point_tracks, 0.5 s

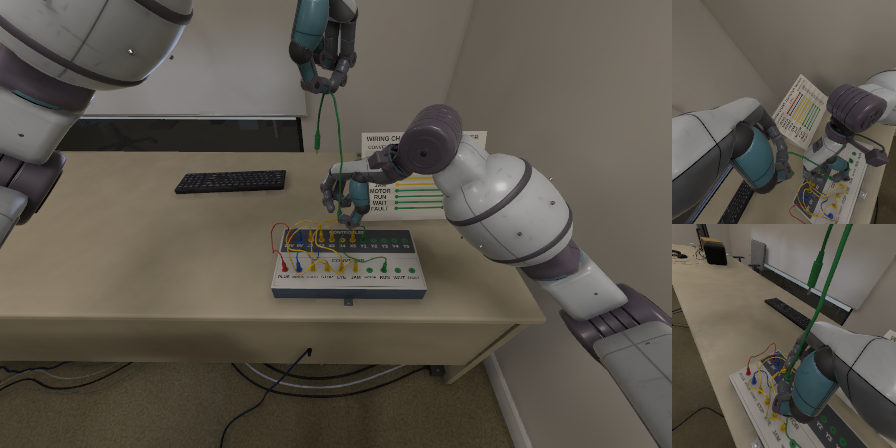R 2 -15 550, -28 81 52, -56 -58 60, 12, tips 24 35 133, 26 81 135, 9 55 93. L -13 -207 388, 1 71 70, -58 58 -58, 0, tips 24 -48 134, 28 -64 135, 9 -55 79. Base. Head 0 45. Camera 629, 0 -71 -71
0: (353.1, 166.5, 0.487)
1: (340.1, 220.5, 0.540)
2: (332.0, 212.4, 0.559)
3: (0.024, 0.035, 0.133)
4: (0.026, 0.081, 0.135)
5: (0.009, 0.055, 0.093)
10: (323.4, -14.9, 0.303)
11: (322.7, 92.9, 0.382)
12: (330.3, 89.4, 0.394)
13: (0.024, -0.048, 0.134)
14: (0.028, -0.064, 0.135)
15: (0.009, -0.055, 0.079)
base: (0.000, 0.000, 0.000)
head: (-0.001, 0.787)

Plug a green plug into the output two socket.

0: (355.7, 166.5, 0.487)
1: (341.3, 219.4, 0.542)
2: (335.2, 213.4, 0.557)
3: (0.024, 0.040, 0.133)
4: (0.027, 0.073, 0.135)
10: (323.5, -15.0, 0.303)
11: (322.6, 92.8, 0.382)
12: (330.4, 89.4, 0.394)
13: (0.025, -0.053, 0.131)
14: (0.029, -0.059, 0.133)
